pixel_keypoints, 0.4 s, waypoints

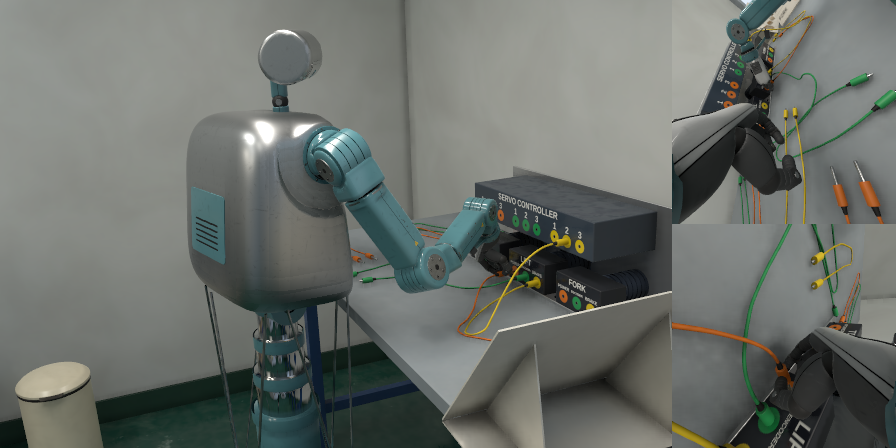R 442 135 1757, 67 74 10, -27 11 96, 4, tips 17 33 106, 18 59 108, 7 45 63. L 125 10 1980, 23 87 45, -78 -11 61, 12, tips 17 -28 106, 17 -66 108, 7 -44 74. Base. Camera 653, -7 -96 -26

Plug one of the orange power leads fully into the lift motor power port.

R639525500670576503667576498t503515493i504484489m500500500 L533449500536503501547504499t500500500i500500500m500500499 B500500500
